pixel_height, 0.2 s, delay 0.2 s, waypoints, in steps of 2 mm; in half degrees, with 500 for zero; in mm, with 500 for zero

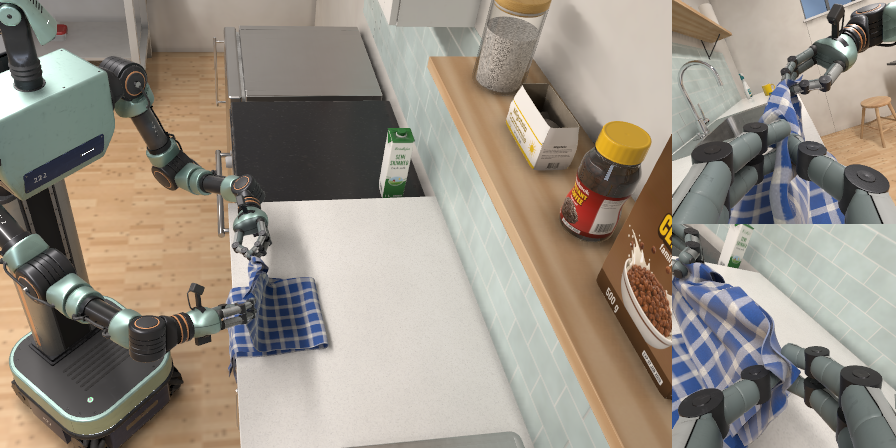R -92 1127 929, 77 24 59, 61 -54 -57, 0, tips 0 -7 146, 12 6 148, -12 5 147. L -97 1145 1109, 14 -4 -99, -92 37 -14, 0, tips 0 7 145, 12 -3 148, -12 -4 146. Camera 2194, 6 68 73, 100 -9 0

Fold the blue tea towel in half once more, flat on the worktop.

R238313523480489494500t500518490i500484493m500485493 L244258516512501483500t500483491i500516492m500512494
